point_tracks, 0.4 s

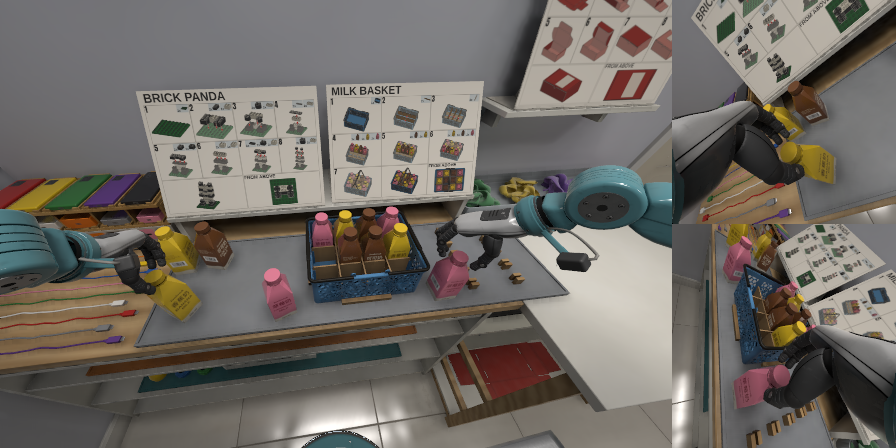R 256 69 465, 0 72 69, -79 -42 44, 46, tips 15 16 125, 21 77 125, 4 77 125. L -349 97 427, 0 72 69, 31 66 -68, 46, tips 15 -16 124, 21 -78 125, 4 -77 125. Camera 514, 0 -72 -69
0: (484.9, 212.7, 0.382)
1: (475.3, 264.3, 0.450)
2: (442.3, 248.7, 0.479)
3: (0.015, 0.016, 0.125)
4: (0.021, 0.077, 0.125)
5: (0.004, 0.077, 0.125)
10: (107.6, 229.8, 0.344)
11: (147.6, 288.7, 0.404)
12: (156.3, 260.3, 0.450)
13: (0.015, -0.016, 0.124)
14: (0.021, -0.078, 0.125)
15: (0.004, -0.077, 0.125)

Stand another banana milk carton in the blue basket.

0: (485.0, 212.8, 0.382)
1: (475.4, 264.4, 0.450)
2: (442.4, 248.7, 0.479)
3: (0.015, 0.017, 0.124)
10: (110.2, 233.4, 0.348)
11: (149.5, 291.2, 0.409)
12: (157.8, 262.8, 0.454)
13: (0.015, -0.017, 0.124)
15: (0.004, -0.078, 0.125)
